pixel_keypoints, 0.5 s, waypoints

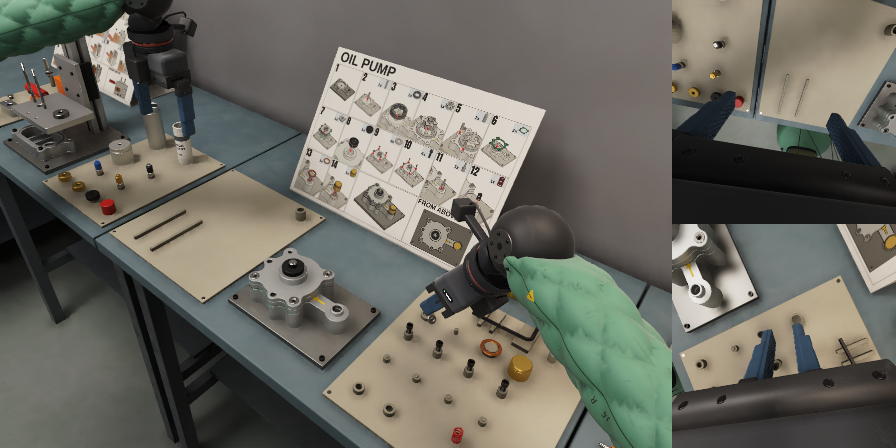R 145 111 740, -32 42 85, 80 -36 48, 23. L -292 -184 891, -3 79 61, 77 41 -49, 110. Base. Camera 1388, 3 -79 -61

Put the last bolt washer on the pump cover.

R646617533590642543614629535 L318236499 B500500500
